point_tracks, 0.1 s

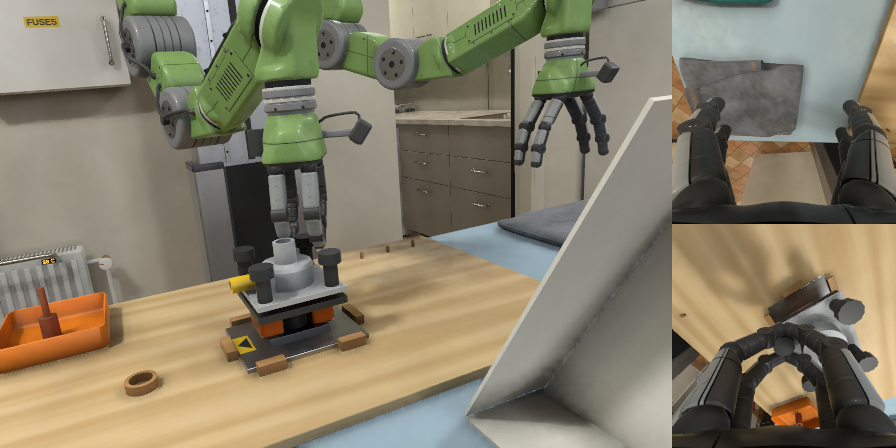R -39 17 610, 9 96 25, -8 26 -96, 0, tips 18 -5 145, 18 5 146, -18 5 146, -18 -4 145. L 376 -119 833, 9 96 25, -91 18 -38, 126, tips 18 74 147, 18 -74 147, -18 -74 147, -18 74 147. Base. Camera 280, -9 -96 -25
0: (292.8, 137.6, 0.580)
1: (304.5, 234.6, 0.619)
2: (302.1, 239.3, 0.600)
3: (0.018, -0.005, 0.145)
4: (0.018, 0.005, 0.146)
5: (-0.018, 0.005, 0.146)
6: (-0.018, -0.004, 0.145)
10: (562.8, 76.6, 0.803)
11: (527.4, 157.3, 0.805)
12: (592.4, 146.1, 0.860)
13: (0.018, 0.074, 0.147)
14: (0.018, -0.074, 0.147)
15: (-0.018, -0.074, 0.147)
16: (-0.018, 0.074, 0.147)
base: (0.000, 0.000, 0.000)

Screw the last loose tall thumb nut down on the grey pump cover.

0: (293.0, 135.7, 0.579)
1: (302.5, 233.2, 0.619)
2: (304.5, 237.4, 0.599)
3: (0.018, -0.012, 0.146)
4: (0.018, 0.012, 0.147)
5: (-0.018, 0.011, 0.147)
6: (-0.018, -0.011, 0.146)
10: (562.7, 76.6, 0.803)
11: (527.3, 157.3, 0.805)
12: (592.3, 146.0, 0.860)
